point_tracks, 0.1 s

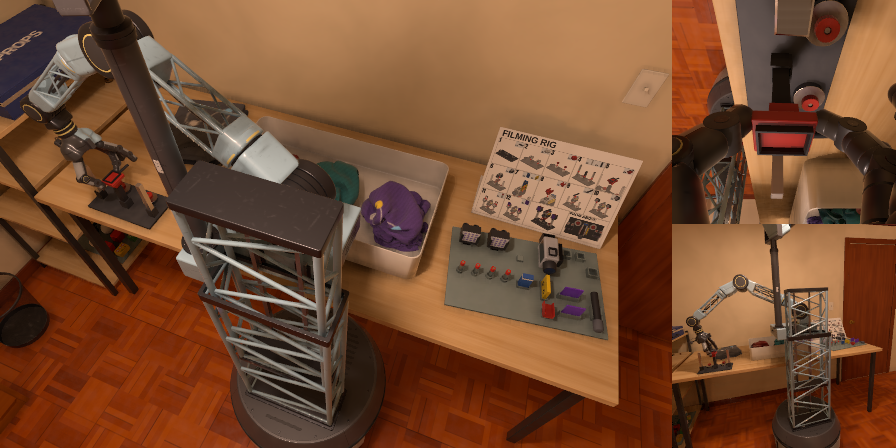R -741 -156 1420, 28 65 70, 37 -75 55, 48, tips 0 -37 175, 30 95 176, 0 34 178, -30 94 176. Base. Camera 1181, 0 -61 -79
0: (81.2, 146.3, 1.335)
1: (99.9, 182.2, 1.401)
2: (113.6, 167.7, 1.438)
3: (0.000, -0.037, 0.175)
4: (0.030, 0.095, 0.176)
5: (0.000, 0.034, 0.178)
6: (-0.030, 0.094, 0.176)
base: (0.000, 0.000, 0.000)

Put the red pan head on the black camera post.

0: (80.7, 146.8, 1.334)
1: (101.0, 181.1, 1.404)
2: (111.7, 169.7, 1.433)
3: (0.000, -0.012, 0.167)
4: (0.030, 0.094, 0.176)
5: (0.000, -0.002, 0.164)
6: (-0.030, 0.095, 0.176)
